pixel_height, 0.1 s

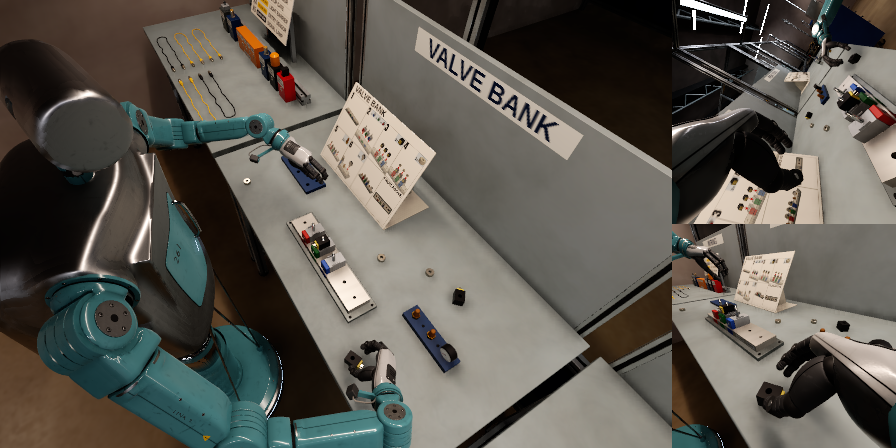R 62 919 292, -53 75 40, 60 -1 80, 42, tips 15 18 125, 24 75 126, 6 75 125. L -56 804 797, 54 84 -5, -63 44 64, 35, tips 15 -22 124, 24 -71 125, 7 -72 126. Base. Camera 977, 0 79 61, 100 0 0

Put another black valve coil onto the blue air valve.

R359358055500501501488t500506499i500497500m500497499 L316176173t500500500i500500500 B500500500
